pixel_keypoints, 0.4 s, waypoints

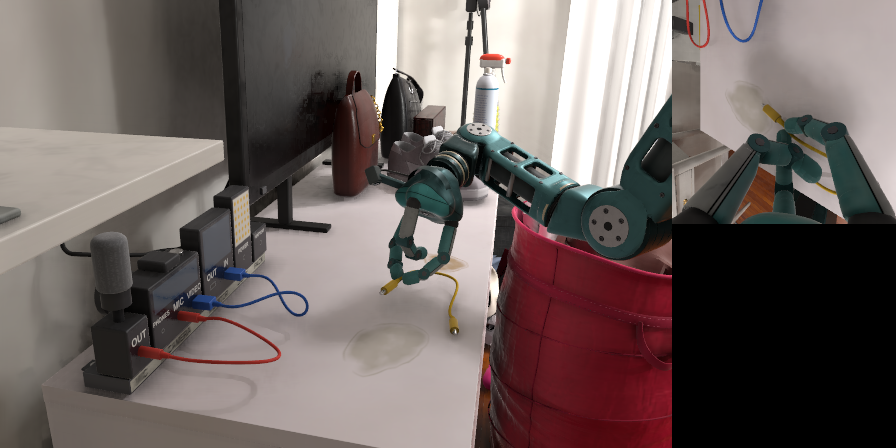R 94 70 868, -37 92 -14, 53 33 78, 15, tips 0 29 104, 8 5 149, -8 5 149. Base. Camera 405, 0 -94 -33

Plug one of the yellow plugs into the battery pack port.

R578450511533552527546563517t500500500i501495499m500495499 B500500500
